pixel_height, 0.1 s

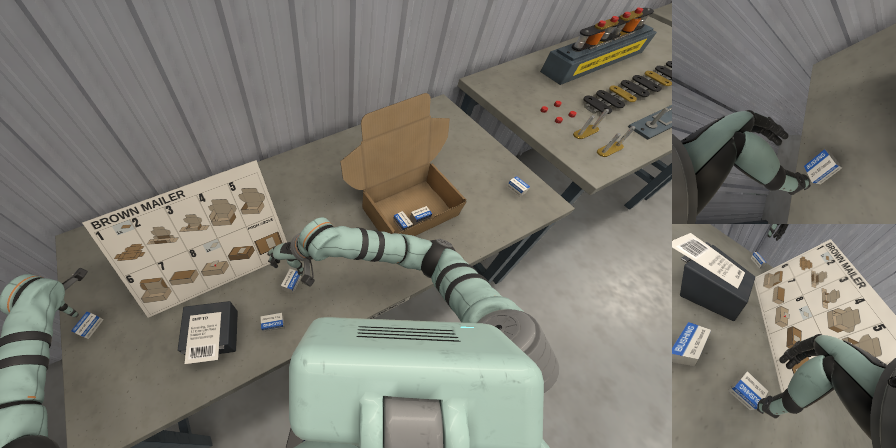R -138 782 396, 0 100 0, -93 0 37, 55, tips 13 5 105, 18 72 105, 4 73 105. L -660 763 282, 0 100 0, 95 0 -31, 55, tips 12 -5 105, 18 -73 105, 3 -73 105. Base. Camera 896, -1 83 56, 100 2 0

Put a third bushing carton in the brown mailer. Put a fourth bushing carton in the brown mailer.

R287267108500500500499t500500500i500500500m500500500 L062309125500500500499t500500500i500500500m500500500 B500500500
